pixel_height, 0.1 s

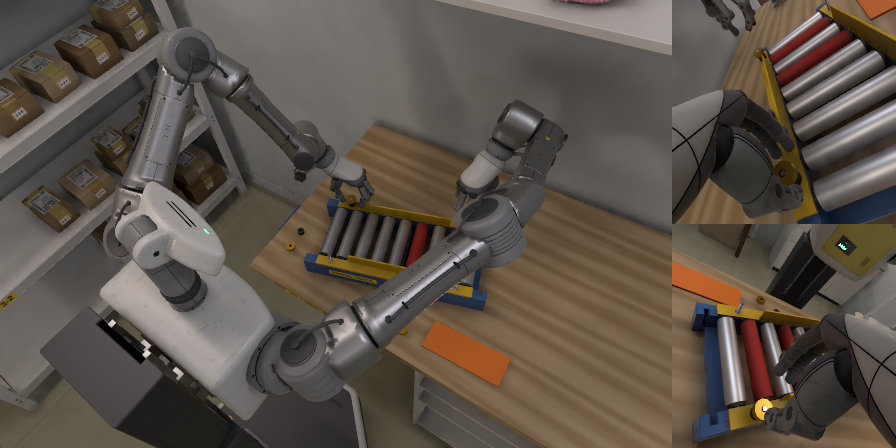R 230 946 709, 0 100 0, -83 0 -55, 36, tips 14 24 134, 25 77 135, 7 76 135, -11 43 71. L -79 1008 811, -1 100 0, -98 -1 21, 38, tips 14 -24 134, 26 -77 135, 7 -78 135, -11 -43 71. Base. Camera 1103, -10 80 59, 99 12 0

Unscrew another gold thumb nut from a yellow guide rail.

R474206156500500500501t500499500i500500500m500499500r500500499 L351198095501545499501t500500500i500500500m500500500r500500500 B500500500
